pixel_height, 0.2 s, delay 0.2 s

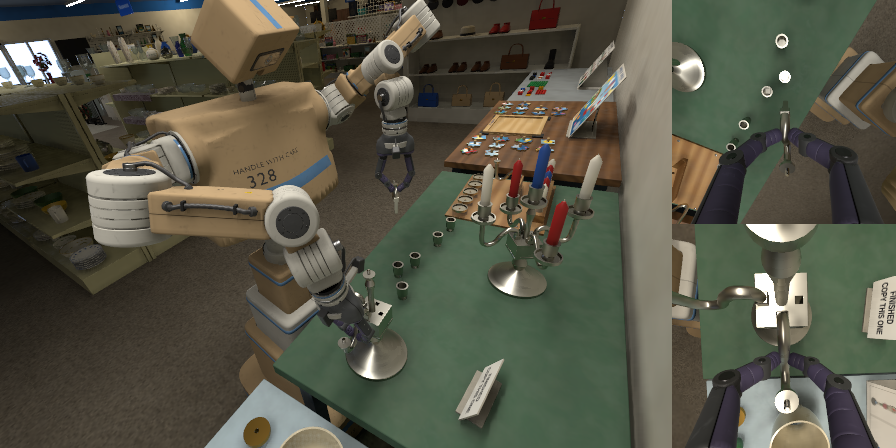R -26 503 412, 17 96 21, 79 -1 -62, 5, tips 0 -11 145, 0 11 146. L 113 389 781, 0 100 1, -100 0 8, 4, tips 0 12 145, 0 -9 146. Base. Camera 637, -6 53 85, 99 12 0

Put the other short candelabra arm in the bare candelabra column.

R354332134500500500504t500497500i500503500 L395186248500500500496t500470481i500543466
